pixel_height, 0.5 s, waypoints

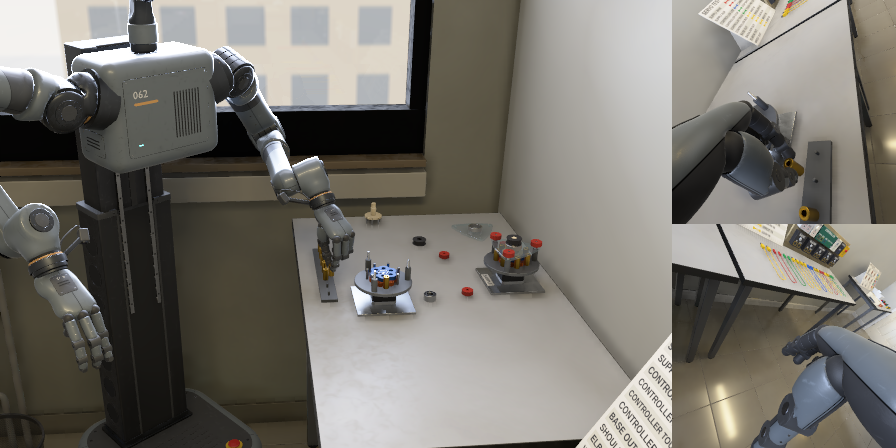R -431 724 1123, 0 100 0, 71 0 -71, 96, tips 17 -13 122, 29 106 123, 6 107 125, -18 107 121. L 3 807 1615, 0 100 0, -64 0 77, 1, tips 16 -34 124, 25 -59 125, 6 -44 69, -13 -41 61. Base. Camera 883, 1 40 92, 100 -1 0

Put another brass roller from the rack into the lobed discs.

R084343158t500500500i500500500 L355248129500541500499t501495499i500504499m500500500r500500500 B500500500
